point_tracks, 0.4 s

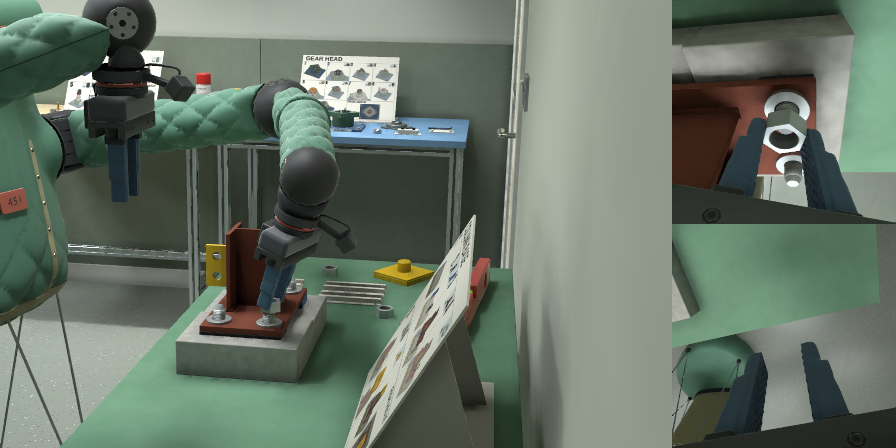R -266 -44 1249, -2 97 25, -15 24 -96, 28. L -99 113 1528, -29 89 36, -46 21 -87, 29. Camera 602, 2 -97 -24
0: (121.1, 93.2, 1.219)
1: (131.3, 184.3, 1.272)
2: (117.7, 192.1, 1.226)
10: (292.1, 227.8, 1.485)
11: (262.6, 300.6, 1.507)
12: (278.8, 292.0, 1.550)

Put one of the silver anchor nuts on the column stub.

0: (120.7, 93.1, 1.219)
1: (130.9, 184.2, 1.272)
2: (117.4, 192.0, 1.226)
10: (291.8, 233.1, 1.487)
11: (267.3, 303.1, 1.522)
12: (273.9, 299.5, 1.540)
